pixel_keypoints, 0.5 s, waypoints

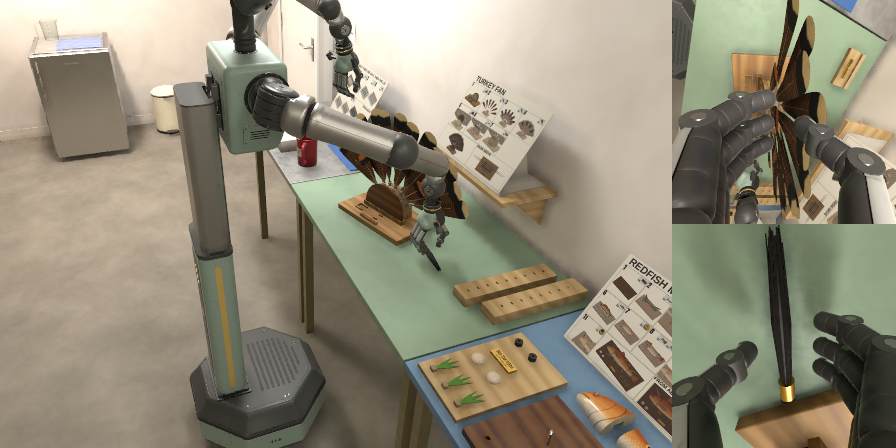R 323 72 1852, 5 83 56, -97 18 -17, 48, tips 0 -32 145, 23 33 147, 0 33 147, -23 33 147. L 56 -484 1946, 18 74 65, 76 -52 39, 15, tips 0 17 145, 23 -16 146, 0 -16 147, -23 -16 146. Base. Camera 1120, 1 -84 -54

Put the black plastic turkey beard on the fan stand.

R594487501600528500584532501t500500500i500497500m500497500r500497500 L509253500519296501510304499t500500500i500500500m500500500r500500500 B500500500
